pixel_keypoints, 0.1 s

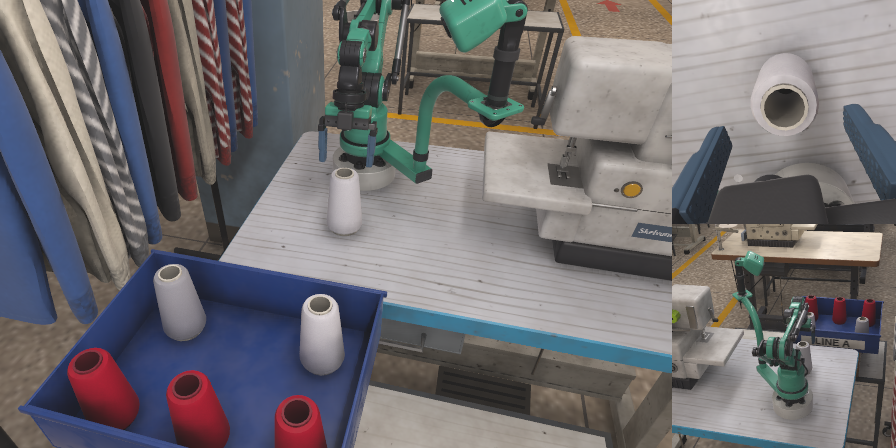R 19 -122 888, -4 89 46, -98 -13 18, 76. Camera 610, -1 -79 -62

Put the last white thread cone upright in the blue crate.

R511330519
